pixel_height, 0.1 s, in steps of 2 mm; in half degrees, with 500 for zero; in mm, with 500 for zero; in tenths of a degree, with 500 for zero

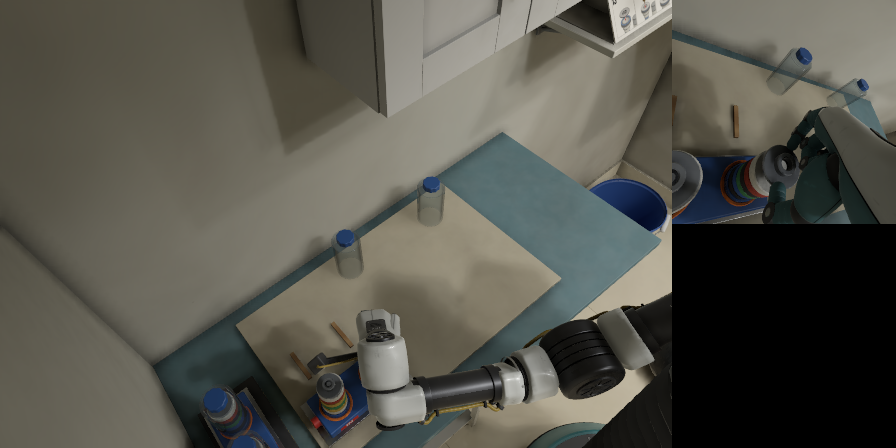R -40 939 401, 0 100 0, -9 0 100, 25, tips 17 19 107, 16 73 108, 6 45 65, -10 42 57, -22 41 52. Base. Camera 1965, -9 80 60, 99 12 0

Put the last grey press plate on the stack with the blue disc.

R372350506500500500485t500504499i501496499m500500500r500499501l500500500 B500500500
